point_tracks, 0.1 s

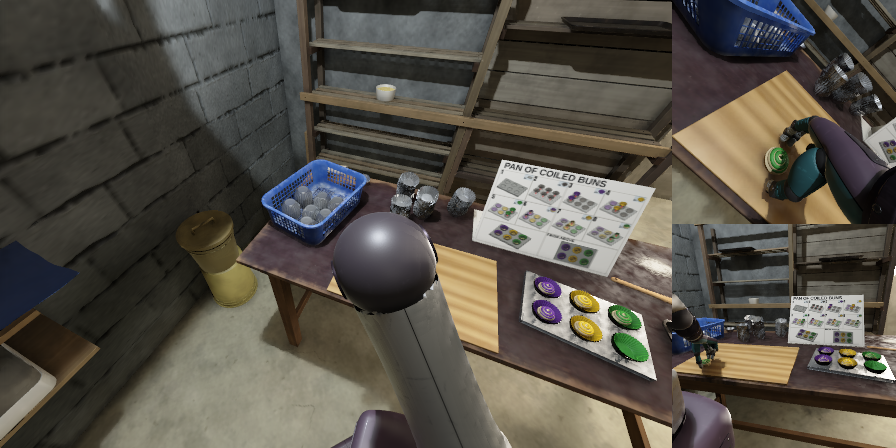R 115 183 825, 0 71 70, 20 -69 70, 62, tips 15 8 125, 23 85 126, 7 85 126, -10 40 66, -21 39 60. Camera 744, 0 -71 -70
0: (375.8, 257.6, 0.740)
1: (370.4, 292.7, 0.796)
2: (373.0, 270.7, 0.853)
3: (0.015, 0.008, 0.125)
4: (0.023, 0.085, 0.126)
5: (0.007, 0.085, 0.126)
6: (-0.010, 0.040, 0.066)
7: (-0.021, 0.039, 0.060)

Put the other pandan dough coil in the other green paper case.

0: (375.8, 257.6, 0.740)
1: (370.7, 290.3, 0.802)
2: (372.8, 272.7, 0.848)
3: (0.015, 0.020, 0.125)
4: (0.023, 0.074, 0.126)
5: (0.007, 0.073, 0.126)
